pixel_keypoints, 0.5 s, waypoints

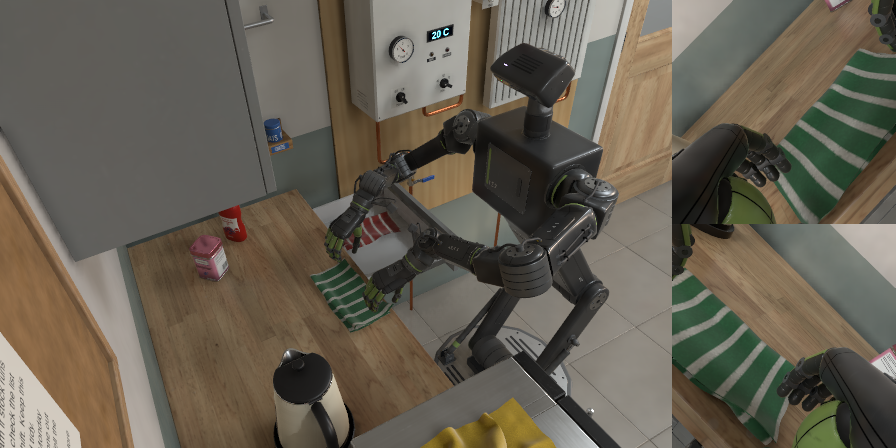R 31 88 1555, -3 84 53, -76 33 -56, 49, tips 14 15 124, 21 79 125, 4 79 125, -13 80 122, -27 82 110. L 126 203 1402, -6 80 59, 98 -7 19, 49, tips 15 -15 124, 21 -79 125, 4 -79 125, -12 -80 122, -28 -82 110. Base. Camera 2002, -9 -78 -62

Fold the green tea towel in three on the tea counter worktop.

R510482490518527492499541488t500500500i500501500m500500500r500500500l500500500 L550550488559599490531604488t500500500i500500500m500500500r500500500l500500500 B500500500
